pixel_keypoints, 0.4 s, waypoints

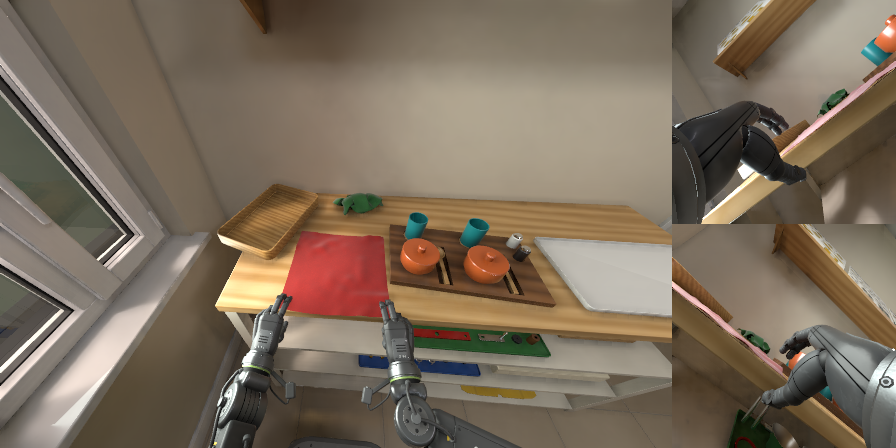R 122 235 562, -1 -11 99, -2 -99 -11, 56, tips 12 5 105, 20 73 105, 6 74 105, -8 34 55, -18 33 50. L -128 224 572, 13 -11 98, -8 99 12, 57, tips 12 -4 105, 20 -74 106, 5 -74 105, -8 -34 55, -18 -33 50. Base. Head 4 42. Camera 1416, 0 -74 -67

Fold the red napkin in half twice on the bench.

R558694531t500500500i500500500m500499500r500500500l501500500 L432677540450656532452611531t500500500i500500500m500499500r500500500l500500500 B500500500
